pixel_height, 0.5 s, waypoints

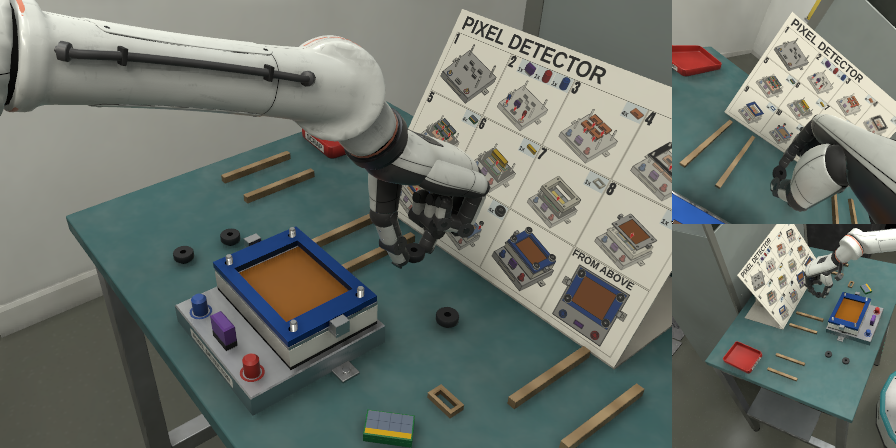R 86 537 687, -1 100 0, 81 1 59, 8, tips 22 47 176, 22 89 177, 9 63 89, -15 61 79, -32 59 72. Base. Camera 611, -1 59 81, 100 2 0

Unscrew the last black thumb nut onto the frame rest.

R410265043500500499492t501509498i501492498m500500500r500500500l501500500 B500500500
